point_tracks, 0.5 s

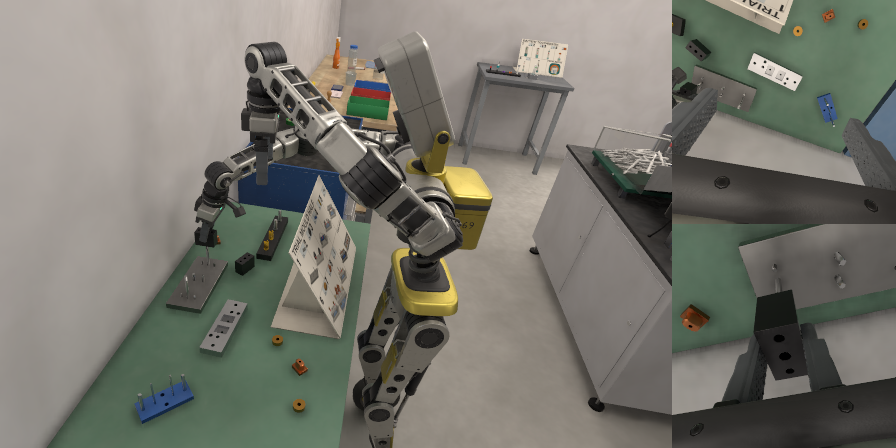R -383 30 1298, -33 77 55, -13 53 -84, 30. L -146 -122 908, -9 83 55, 3 55 -83, 110. Base. Camera 910, 9 -83 -55
0: (212.5, 200.7, 1.232)
1: (208.3, 228.5, 1.318)
2: (201.9, 237.8, 1.277)
10: (264.6, 107.6, 0.842)
11: (260.8, 179.0, 0.854)
12: (267.2, 151.0, 0.962)
base: (0.000, 0.000, 0.000)

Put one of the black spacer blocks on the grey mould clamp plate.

0: (212.7, 204.0, 1.237)
1: (208.0, 232.2, 1.320)
2: (202.8, 239.8, 1.287)
10: (265.1, 107.7, 0.842)
11: (261.3, 179.0, 0.854)
12: (267.6, 151.1, 0.962)
